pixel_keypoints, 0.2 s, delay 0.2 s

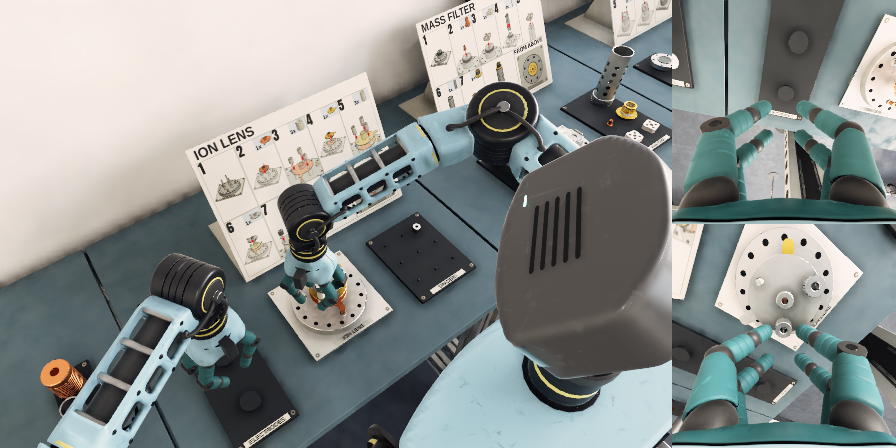R -37 124 906, 4 63 77, 93 25 -26, 23, tips 19 -20 131, 19 20 131, -19 20 131, -19 -20 131. L -169 215 775, 4 63 77, 67 -59 45, 25, tips 19 21 131, 19 -21 131, -19 -20 131, -19 20 131. Base. Camera 892, -4 -63 -77

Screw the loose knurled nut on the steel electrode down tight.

R473541503472596501486602505t500509500i500493500m500491500r500509500 L372650500400692498380720501t500500500i500500500m500500500r500500500 B500500500
